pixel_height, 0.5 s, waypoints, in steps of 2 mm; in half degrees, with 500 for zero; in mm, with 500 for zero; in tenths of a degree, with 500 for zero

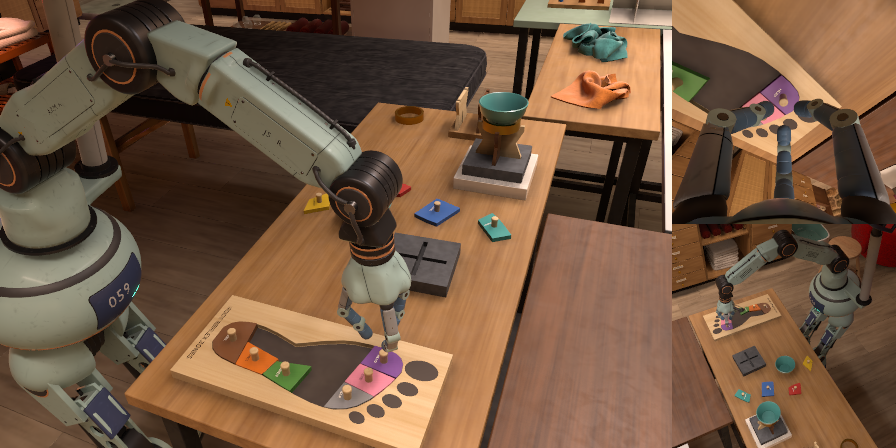R 25 637 612, 5 100 -1, 97 -5 -23, 28, tips 0 -22 146, 19 11 146, -19 11 146. Base. Camera 1570, -4 58 81, 100 7 0

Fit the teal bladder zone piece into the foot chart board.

R380319479500500500501t500500500i501501500m499500500
